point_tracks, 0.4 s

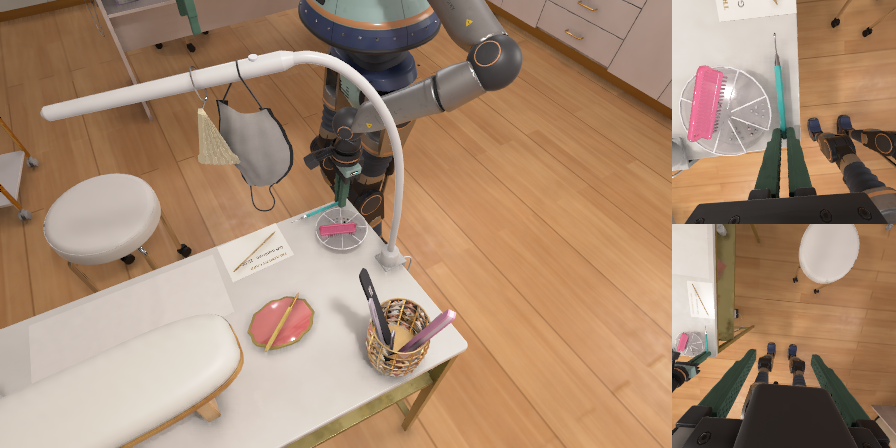R -311 -435 871, 0 61 79, -49 -69 53, 80. L 11 -58 1008, -7 63 77, -48 -70 53, 7. Camera 793, 0 -61 -79
0: (169.8, -46.7, 0.776)
1: (195.3, 27.8, 0.844)
2: (181.2, 7.5, 0.897)
10: (343.5, 162.8, 0.916)
11: (336.7, 195.5, 1.016)
12: (342.1, 202.9, 1.001)

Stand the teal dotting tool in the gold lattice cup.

0: (169.8, -46.6, 0.776)
1: (195.3, 27.8, 0.844)
2: (181.2, 7.6, 0.897)
10: (344.0, 153.1, 0.896)
11: (337.8, 188.3, 0.994)
12: (341.9, 193.8, 0.983)
